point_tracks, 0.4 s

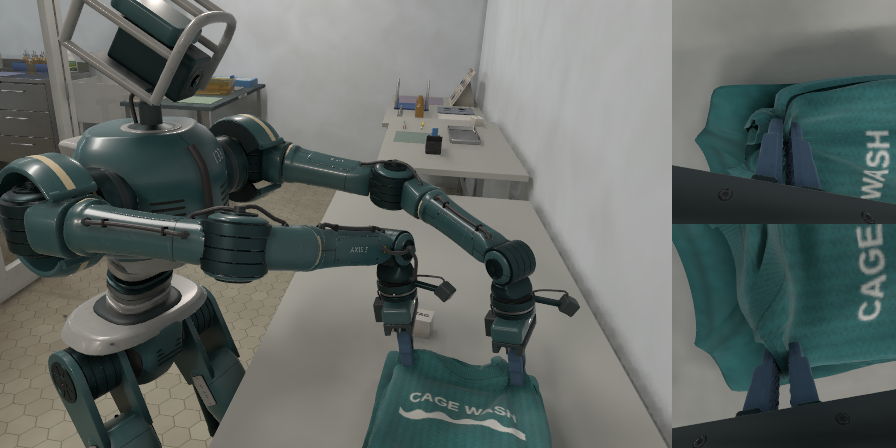R 128 236 952, 16 94 28, -23 32 -92, 10. L 310 258 907, 16 95 28, -50 32 -80, 5. Base. Camera 1468, 3 -93 -37
0: (398.1, 294.3, 0.918)
1: (407.8, 350.7, 0.966)
2: (406.0, 359.9, 0.938)
10: (512.5, 311.2, 0.873)
11: (515.4, 378.7, 0.897)
12: (518.8, 370.6, 0.917)
base: (0.000, 0.000, 0.000)

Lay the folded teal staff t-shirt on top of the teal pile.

0: (398.0, 294.8, 0.918)
1: (407.7, 351.6, 0.965)
2: (406.0, 359.8, 0.940)
10: (513.0, 312.6, 0.875)
11: (516.3, 379.0, 0.901)
12: (519.0, 372.5, 0.917)
